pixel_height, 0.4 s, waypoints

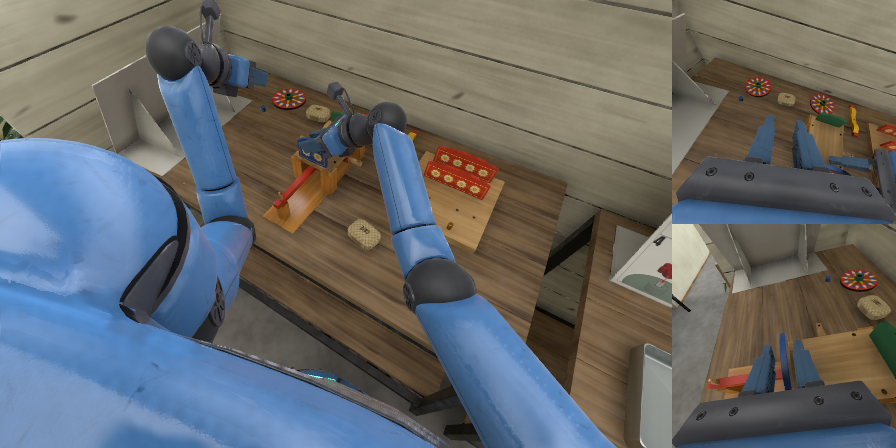R -60 485 579, -69 57 44, 53 0 85, 28. L -179 359 644, 31 58 76, 93 0 -37, 28. Base. Head 32 55. Camera 633, 0 82 57, 100 0 0

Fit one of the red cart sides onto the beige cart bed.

R318133181500501500500 L255076273 B500500500 E500500
